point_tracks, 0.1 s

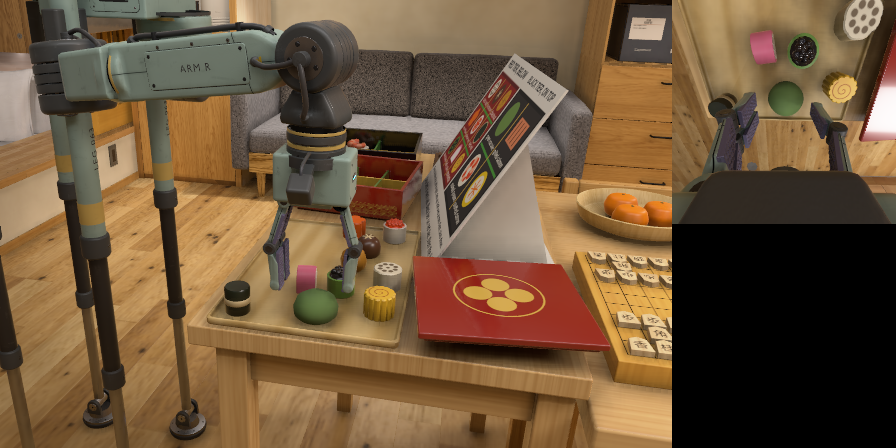R -26 58 703, -3 93 37, 98 9 -16, 68. Base. Camera 1133, 2 -93 -37
0: (314.8, 173.6, 0.659)
1: (276.4, 268.6, 0.710)
2: (350.4, 276.8, 0.696)
base: (0.000, 0.000, 0.000)

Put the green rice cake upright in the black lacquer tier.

0: (317.6, 183.9, 0.663)
1: (278.0, 277.4, 0.714)
2: (354.2, 286.0, 0.700)
